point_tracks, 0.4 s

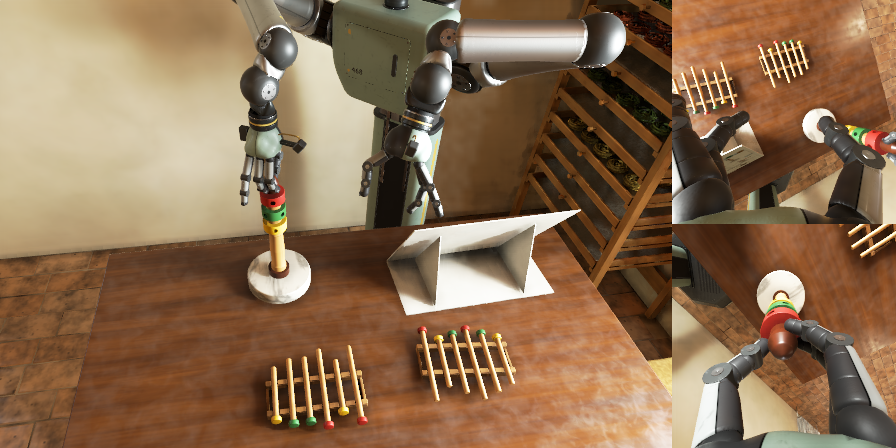R -152 -96 1121, -1 76 65, -33 61 -72, 28, tips 0 -24 145, 23 10 146, 0 21 147, -23 78 145. L 106 -53 989, -31 91 29, -94 -34 6, 81, tips 0 51 145, 23 -102 129, 0 -48 146, -23 -103 129. Base. Camera 1036, 2 -73 -68
0: (263.7, 134.7, 1.043)
1: (272.7, 175.0, 1.138)
2: (263.7, 186.6, 1.104)
3: (0.000, -0.024, 0.145)
4: (0.023, 0.010, 0.146)
5: (0.000, 0.021, 0.147)
6: (-0.023, 0.078, 0.145)
10: (408.8, 139.8, 0.954)
11: (364.1, 188.4, 0.992)
12: (411.7, 205.2, 0.987)
13: (0.000, 0.051, 0.145)
14: (0.023, -0.102, 0.129)
15: (0.000, -0.048, 0.146)
16: (-0.023, -0.103, 0.129)
base: (0.000, 0.000, 0.000)

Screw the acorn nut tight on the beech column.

0: (262.0, 135.1, 1.042)
1: (270.1, 174.3, 1.140)
2: (263.8, 188.2, 1.100)
3: (0.000, -0.029, 0.144)
4: (0.023, 0.016, 0.146)
5: (0.000, 0.027, 0.146)
6: (-0.023, 0.080, 0.144)
10: (408.6, 139.9, 0.954)
11: (363.9, 188.5, 0.992)
12: (411.6, 205.3, 0.986)
13: (0.000, 0.050, 0.144)
14: (0.023, -0.102, 0.130)
15: (0.000, -0.049, 0.146)
16: (-0.023, -0.102, 0.129)
